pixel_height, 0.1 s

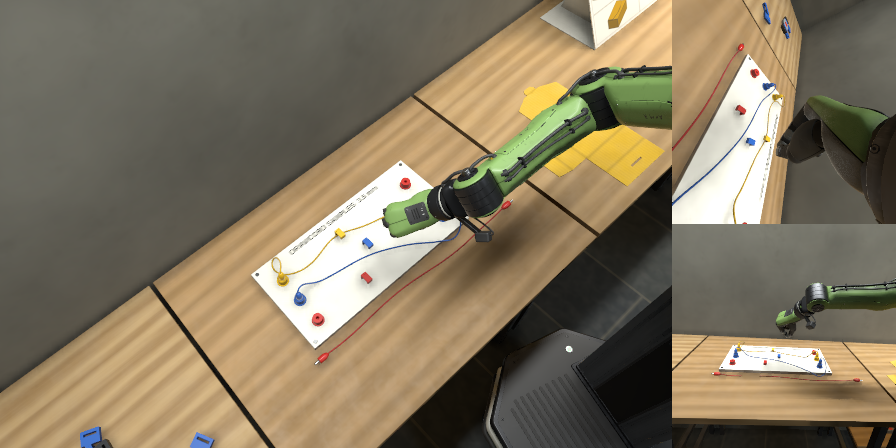R 61 946 553, -20 84 51, -93 0 -38, 0, tips 14 41 124, 17 51 125, 6 45 63, -10 43 56. Base. Camera 1104, -6 86 50, 100 6 0

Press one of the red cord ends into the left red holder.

R395222153500500500500t501511496i502489495m500499500r500500500 B500500500
